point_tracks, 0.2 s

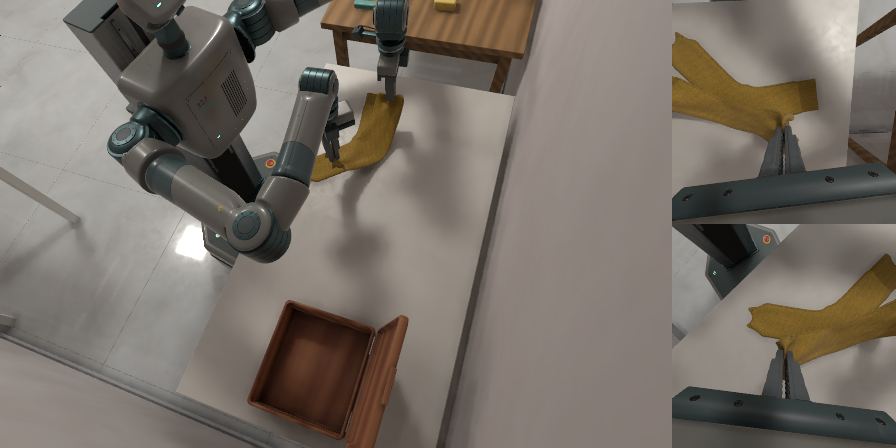R -7 -185 1112, 11 42 90, 92 -38 6, 5. L 155 -367 1174, 12 41 90, 22 -90 38, 4. Base. Camera 1042, -11 -41 -90
0: (326.3, 126.1, 1.003)
1: (327.9, 155.8, 1.111)
2: (336.6, 152.3, 1.112)
10: (389.8, 61.2, 1.066)
11: (390.4, 90.3, 1.179)
12: (388.9, 97.0, 1.169)
base: (0.000, 0.000, 0.000)

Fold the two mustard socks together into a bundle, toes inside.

0: (322.9, 125.0, 1.008)
1: (324.5, 155.0, 1.115)
2: (333.7, 151.2, 1.117)
10: (385.8, 59.9, 1.071)
11: (386.7, 88.7, 1.184)
12: (385.2, 96.0, 1.174)
